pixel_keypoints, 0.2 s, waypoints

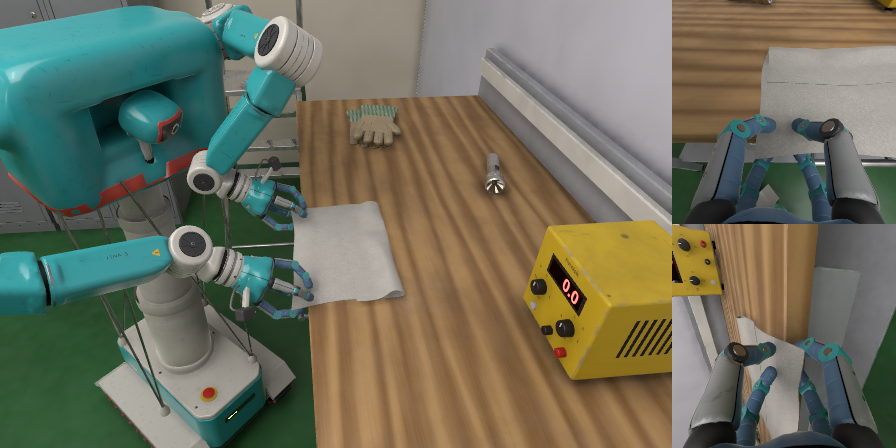R -60 126 810, 83 38 40, -46 7 89, 30, tips 0 -21 123, 22 0 123, 0 22 124, -20 0 123. L -84 -21 1008, 83 39 40, 46 -7 -88, 28, tips 0 21 123, 21 0 123, 0 -20 123, -20 0 123. Camera 1413, 0 -80 -60

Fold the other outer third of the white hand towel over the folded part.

R403569499468604506460602493t500506500i494500500m500494500r505500500 L411450499464483503457485495t500495500i495500500m500505500r505500500
